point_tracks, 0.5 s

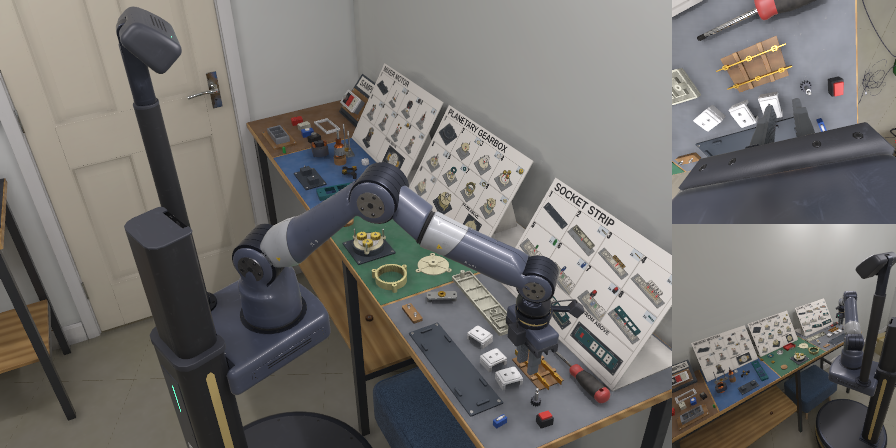R 396 286 1332, 9 82 56, 34 51 -79, 26. Base. Camera 1088, -8 -83 -55
0: (531.7, 318.6, 1.264)
1: (520.3, 354.0, 1.350)
2: (533.2, 369.1, 1.314)
base: (0.000, 0.000, 0.000)

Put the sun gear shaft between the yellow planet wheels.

0: (544.4, 335.9, 1.241)
1: (532.2, 371.2, 1.326)
2: (546.1, 386.7, 1.290)
